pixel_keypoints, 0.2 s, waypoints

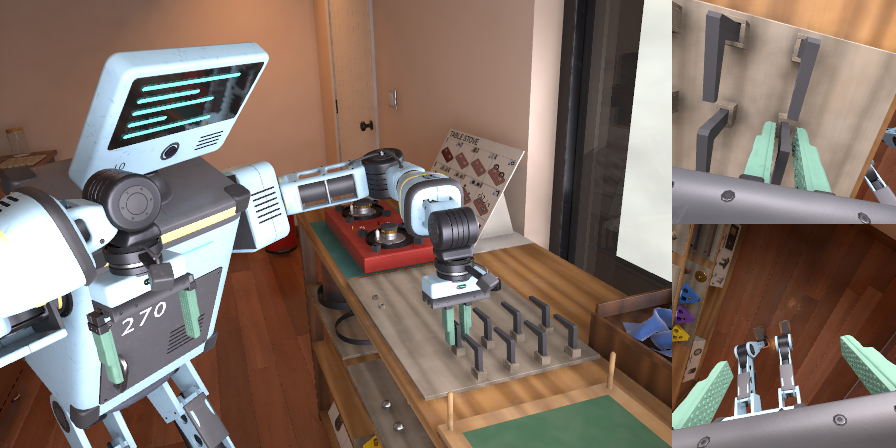R -239 166 696, 8 94 33, -60 31 -74, 110. L 225 207 971, 10 96 26, -96 16 -21, 19. Base. Camera 1479, -8 -94 -33

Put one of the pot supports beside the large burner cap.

R302562500 L617575500615666502624663498 B500500500
